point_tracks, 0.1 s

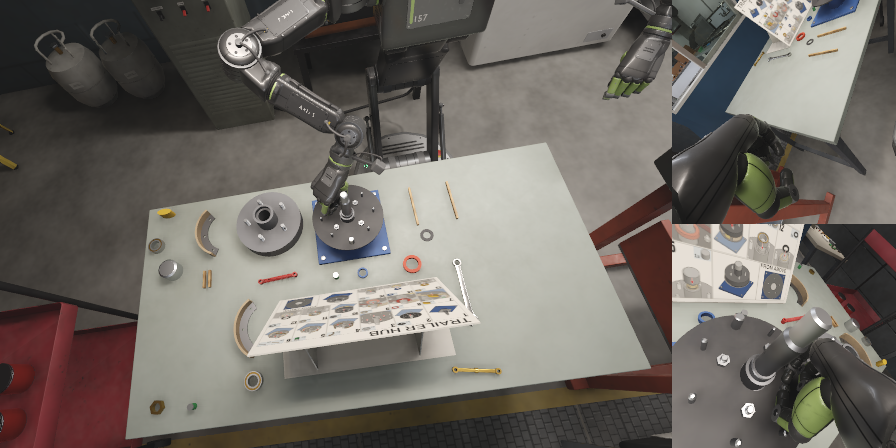R 1 -47 936, 15 43 89, -69 69 -22, 2, tips 17 34 106, 19 58 108, 6 45 63, -10 43 56, -22 41 51. L 694 -335 877, 12 39 91, 54 -80 28, 8, tips 18 -31 106, 18 -63 108, 7 -43 74, -10 -40 66, -22 -39 60. Base. Camera 1761, -11 -40 -91
0: (328.0, 182.4, 0.829)
1: (338.2, 203.1, 0.939)
2: (332.6, 208.6, 0.934)
3: (0.017, 0.034, 0.106)
4: (0.019, 0.058, 0.108)
5: (0.006, 0.045, 0.063)
6: (-0.010, 0.043, 0.056)
7: (-0.022, 0.041, 0.051)
10: (639.1, 51.7, 0.768)
11: (608.6, 87.9, 0.881)
12: (605.1, 95.4, 0.874)
13: (0.018, -0.031, 0.106)
14: (0.018, -0.063, 0.108)
15: (0.007, -0.043, 0.074)
16: (-0.010, -0.040, 0.066)
17: (-0.022, -0.039, 0.060)
base: (0.000, 0.000, 0.000)

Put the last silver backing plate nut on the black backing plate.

0: (328.9, 182.3, 0.832)
1: (338.7, 204.4, 0.940)
2: (332.0, 207.4, 0.939)
3: (0.019, 0.041, 0.103)
4: (0.020, 0.051, 0.104)
5: (0.007, 0.045, 0.063)
6: (-0.010, 0.043, 0.055)
7: (-0.021, 0.041, 0.051)
10: (639.4, 51.9, 0.768)
11: (608.7, 88.1, 0.881)
12: (605.3, 95.5, 0.873)
14: (0.018, -0.063, 0.107)
17: (-0.021, -0.039, 0.059)
